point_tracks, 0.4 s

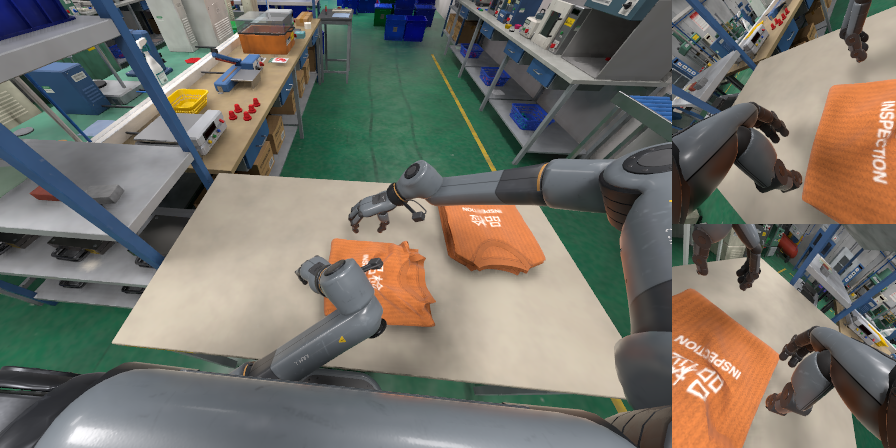R 101 13 697, -1 61 79, -100 -8 5, 56, tips 17 10 124, 27 83 124, 6 83 124, -16 83 121. L -34 156 591, 3 63 78, 66 57 -49, 56, tips 17 -10 123, 27 -83 125, 6 -83 124, -16 -83 121. Base. Head 5 52. Camera 681, 0 -61 -79
0: (372.9, 200.3, 0.602)
1: (379.6, 228.1, 0.695)
2: (355.1, 226.0, 0.699)
3: (0.017, 0.010, 0.124)
4: (0.027, 0.083, 0.124)
5: (0.006, 0.083, 0.124)
6: (-0.016, 0.083, 0.121)
10: (318.0, 259.2, 0.498)
11: (331.5, 292.7, 0.572)
12: (313.1, 272.4, 0.609)
13: (0.017, -0.010, 0.123)
14: (0.027, -0.083, 0.125)
15: (0.006, -0.083, 0.124)
16: (-0.016, -0.083, 0.121)
base: (0.000, 0.000, 0.000)
head: (0.088, 0.909)

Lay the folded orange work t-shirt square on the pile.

0: (349.5, 204.2, 0.622)
1: (361.0, 230.1, 0.714)
2: (337.3, 228.9, 0.720)
6: (-0.016, 0.084, 0.121)
10: (321.9, 270.2, 0.503)
11: (337.3, 300.1, 0.580)
12: (314.9, 283.7, 0.611)
14: (0.027, -0.082, 0.125)
15: (0.006, -0.084, 0.124)
head: (0.086, 0.908)
